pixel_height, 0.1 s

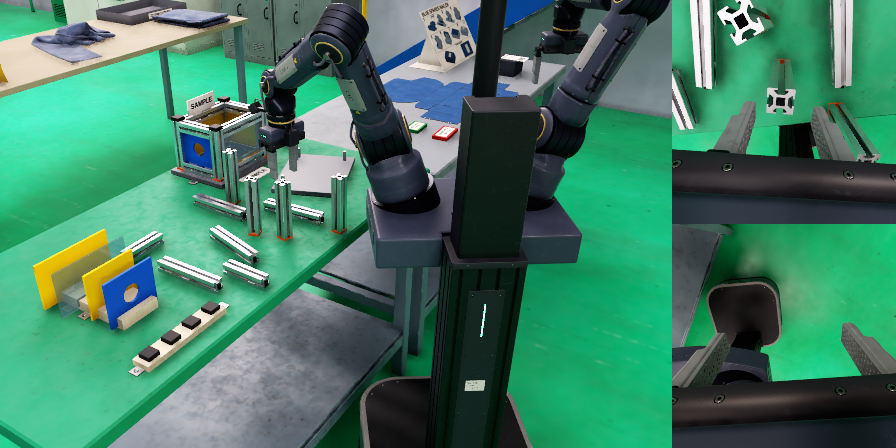R 593 536 1762, 0 100 0, 100 0 5, 110. L -132 695 1525, 0 100 0, 69 0 72, 54. Base. Camera 888, 0 49 87, 100 0 0

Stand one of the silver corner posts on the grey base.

R557078351 L281172186500500501500 B500500500
